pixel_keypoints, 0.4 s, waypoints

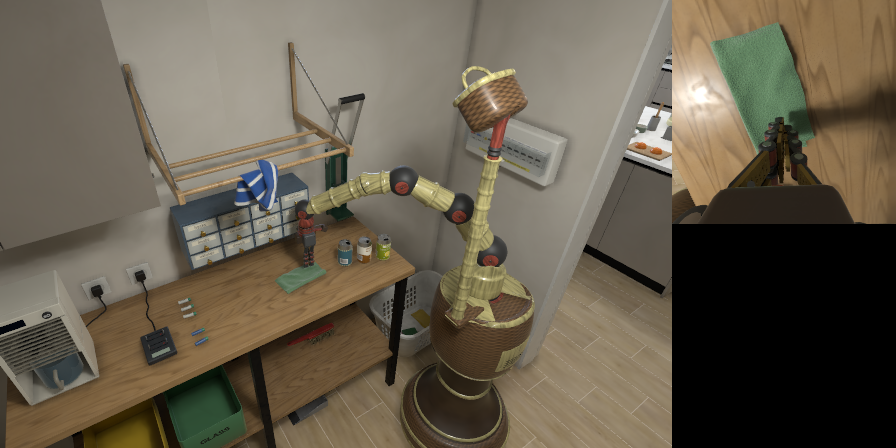R -122 169 1814, 1 82 58, -40 -52 75, 0. Camera 2130, 0 -82 -57

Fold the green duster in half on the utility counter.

R465525491465563484469552499
